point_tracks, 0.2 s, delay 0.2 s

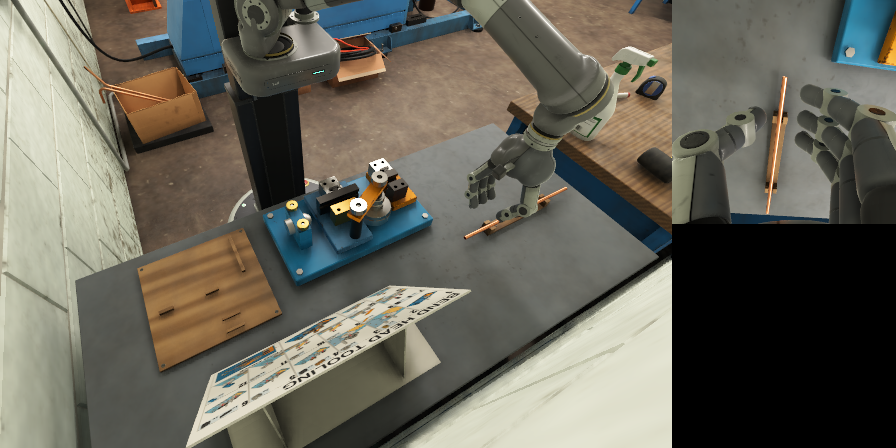R 355 -46 770, -12 62 78, -54 -70 47, 34, tips 0 -32 176, 30 25 178, 0 25 178, -30 25 178. Base. Camera 729, 2 -59 -81
0: (521.1, 162.7, 0.677)
1: (501.3, 211.0, 0.757)
2: (483.3, 195.0, 0.783)
3: (0.000, -0.032, 0.176)
4: (0.030, 0.025, 0.178)
5: (0.000, 0.025, 0.178)
6: (-0.030, 0.025, 0.178)
base: (0.000, 0.000, 0.000)

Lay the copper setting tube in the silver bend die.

0: (510.0, 179.7, 0.716)
1: (490.0, 221.9, 0.799)
2: (479.0, 210.8, 0.819)
3: (0.000, -0.018, 0.172)
4: (0.030, 0.018, 0.177)
5: (0.000, 0.019, 0.176)
6: (-0.030, 0.018, 0.177)
base: (0.000, 0.000, -0.001)
